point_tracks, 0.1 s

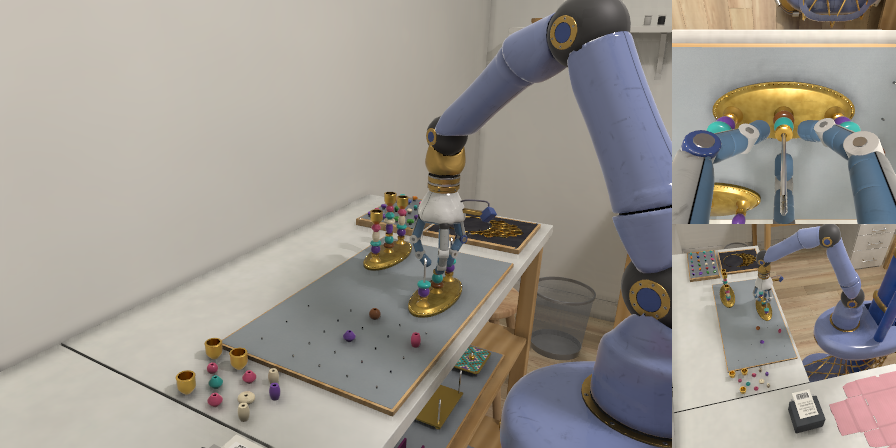R 202 76 1064, 0 94 33, -89 15 -44, 30, tips 0 -23 147, 20 12 147, -20 11 146. Base. Camera 1330, 0 -94 -33
0: (441.3, 203.1, 1.025)
1: (447.5, 259.1, 1.075)
2: (427.1, 263.7, 1.053)
3: (0.000, -0.023, 0.147)
4: (0.020, 0.012, 0.147)
5: (-0.020, 0.011, 0.146)
base: (0.000, 0.000, 0.000)

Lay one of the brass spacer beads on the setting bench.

0: (440.9, 208.8, 1.029)
1: (446.9, 264.1, 1.079)
2: (426.7, 268.9, 1.058)
4: (0.019, 0.011, 0.147)
5: (-0.019, 0.011, 0.146)
